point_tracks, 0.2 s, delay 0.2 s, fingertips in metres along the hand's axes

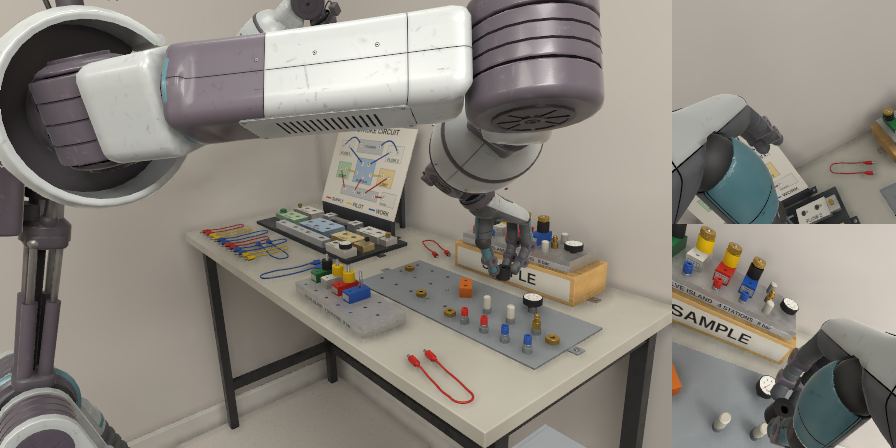R 335 82 1011, 10 95 30, 93 -20 31, 18, tips 22 38 153, 34 77 155, 8 77 154. L 53 -347 1306, 7 96 29, -78 23 -58, 119, tips 22 14 152, 30 -130 154, 6 -130 154. Camera 1372, -7 -96 -29
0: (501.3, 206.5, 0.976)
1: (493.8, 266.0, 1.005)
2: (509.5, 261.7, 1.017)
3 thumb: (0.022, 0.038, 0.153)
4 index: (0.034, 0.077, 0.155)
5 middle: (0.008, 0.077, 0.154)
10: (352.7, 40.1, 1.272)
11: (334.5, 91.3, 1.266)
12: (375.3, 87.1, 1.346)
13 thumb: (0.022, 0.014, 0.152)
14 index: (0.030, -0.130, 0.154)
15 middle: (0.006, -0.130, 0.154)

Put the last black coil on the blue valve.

0: (441.4, 204.8, 1.018)
1: (438.9, 261.2, 1.049)
2: (448.4, 258.7, 1.057)
3 thumb: (0.023, 0.048, 0.150)
4 index: (0.033, 0.072, 0.153)
5 middle: (0.008, 0.072, 0.152)
10: (352.7, 39.9, 1.272)
11: (334.4, 91.1, 1.266)
12: (375.3, 86.9, 1.346)
